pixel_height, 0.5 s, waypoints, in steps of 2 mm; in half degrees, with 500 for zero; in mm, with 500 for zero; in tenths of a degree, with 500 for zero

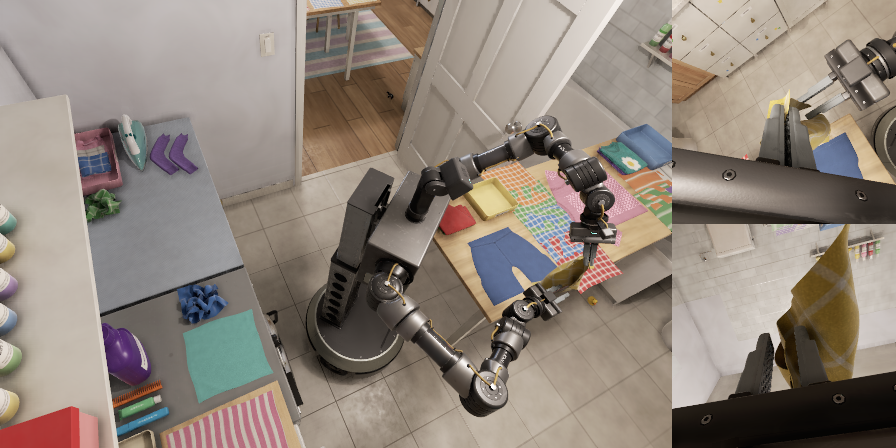R 872 1119 529, 90 7 44, -44 0 90, 22. L 868 953 558, 22 81 -55, -87 41 27, 2. Base. Camera 2238, 8 83 56, 100 -9 0

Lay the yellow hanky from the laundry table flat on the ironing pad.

R560291559499500502490 L588260642501500501501 B500500501
